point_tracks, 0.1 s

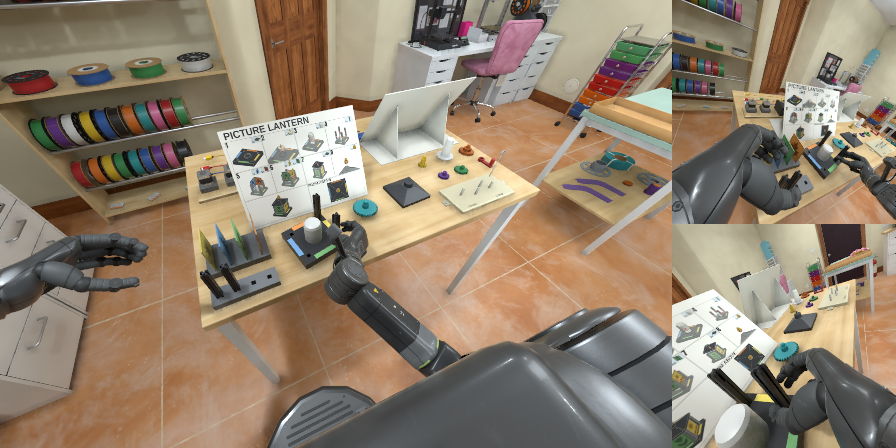R 6 20 703, -49 -21 84, 83 -41 38, 31, tips 15 23 124, 24 69 125, 7 69 125, -10 42 58, -21 39 54. L -338 68 414, 78 20 59, 30 71 -63, 50, tips 15 -14 124, 21 -79 126, 4 -79 125, -12 -80 122, -28 -82 109. Base. Head -23 48. Camera 1466, 0 -67 -75
0: (362.1, 241.4, 0.601)
1: (329.8, 233.8, 0.693)
2: (344.6, 226.2, 0.712)
3: (0.015, 0.023, 0.124)
4: (0.024, 0.069, 0.125)
5: (0.007, 0.069, 0.125)
6: (-0.010, 0.042, 0.058)
7: (-0.021, 0.039, 0.054)
10: (22.9, 255.1, 0.344)
11: (127.6, 281.9, 0.392)
12: (136.9, 247.5, 0.436)
13: (0.015, -0.014, 0.124)
14: (0.021, -0.079, 0.126)
15: (0.004, -0.079, 0.125)
16: (-0.012, -0.080, 0.122)
17: (-0.028, -0.082, 0.109)
base: (0.000, 0.000, 0.000)
head: (-0.393, 0.840)

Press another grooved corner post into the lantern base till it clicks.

0: (362.0, 241.4, 0.602)
1: (329.5, 234.0, 0.693)
2: (344.8, 226.1, 0.713)
4: (0.024, 0.071, 0.125)
5: (0.007, 0.070, 0.125)
6: (-0.010, 0.041, 0.065)
7: (-0.022, 0.039, 0.056)
10: (23.2, 254.9, 0.344)
11: (127.8, 281.8, 0.392)
12: (137.1, 247.5, 0.437)
15: (0.004, -0.080, 0.125)
17: (-0.028, -0.083, 0.109)
